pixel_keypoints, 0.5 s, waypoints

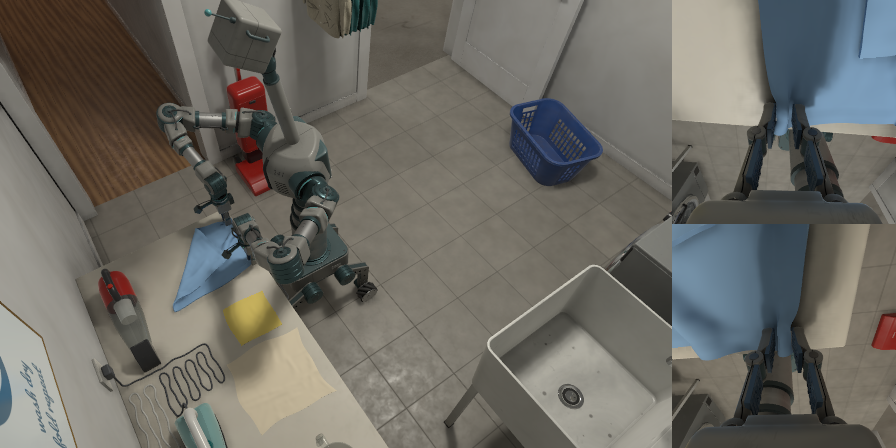R -443 -18 1931, 1 60 80, -51 -69 52, 20. L -320 133 1817, -1 60 80, -62 -64 46, 18. Base. Camera 2310, 0 -60 -80

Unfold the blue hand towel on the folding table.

R386468498392499500391492496 L410522504412544502417551505 B500500500
